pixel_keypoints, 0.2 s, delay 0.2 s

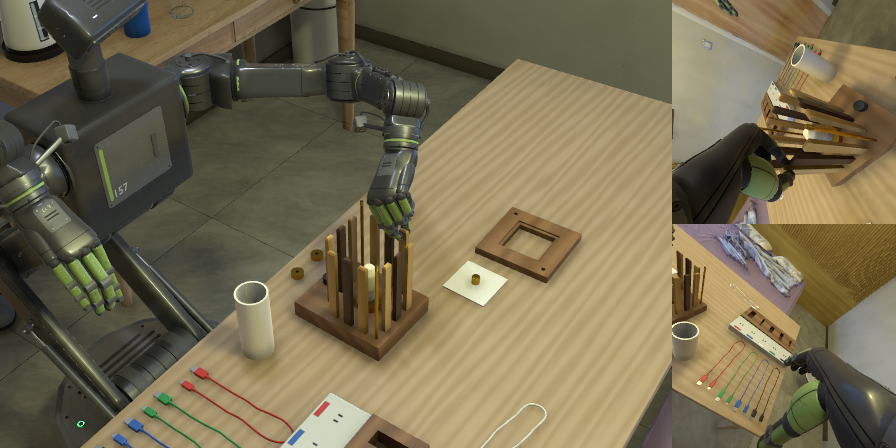R -353 80 1208, 3 77 64, 80 36 -47, 96, tips 15 -12 123, 21 106 124, 4 106 125, -13 107 122, -28 104 102. L 113 12 1465, 37 85 37, 61 -52 59, 0, tips 16 -38 123, 16 -56 124, 6 -44 67, -10 -40 60, -21 -40 55. Base. Camera 1128, -3 -77 -64

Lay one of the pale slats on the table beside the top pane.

R231484500 L540415499t501488496i502513495m500500497r500499496l500499497 B500500500
